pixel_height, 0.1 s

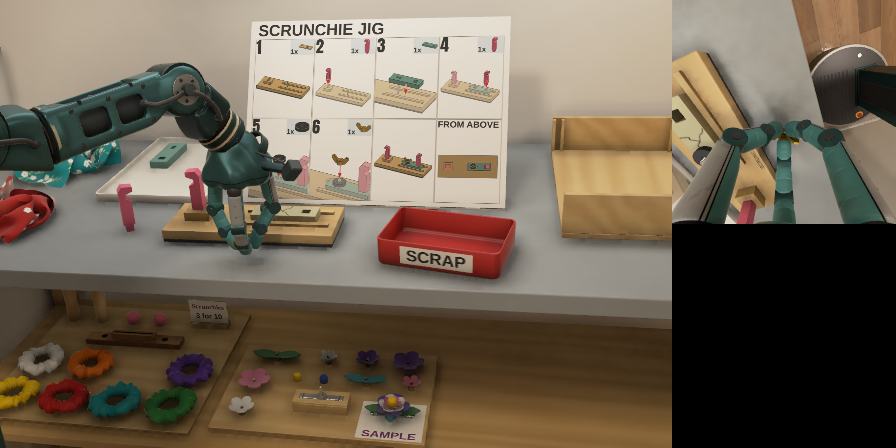R -157 508 1026, 0 100 0, -88 0 -48, 9, tips 0 -11 153, 9 5 153, -15 9 153. Camera 541, -3 43 90, 100 6 0

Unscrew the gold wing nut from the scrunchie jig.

R246245025500500500491t499504498i495500498m509494496
